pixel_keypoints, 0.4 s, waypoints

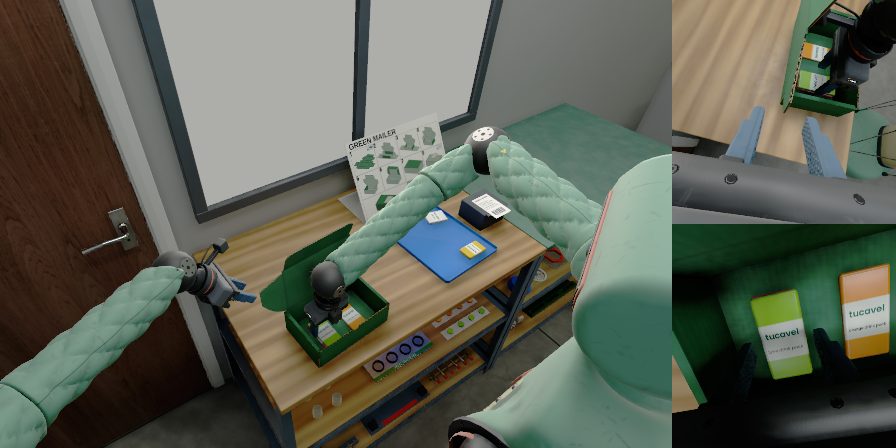R -29 276 1158, -6 69 72, 78 -42 47, 60. L -218 163 1025, 52 31 79, 61 51 -61, 40. Base. Camera 1022, 0 -75 -66

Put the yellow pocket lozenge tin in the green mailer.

R503569459489620464514600461 L372584499415611500403588500 B500500500
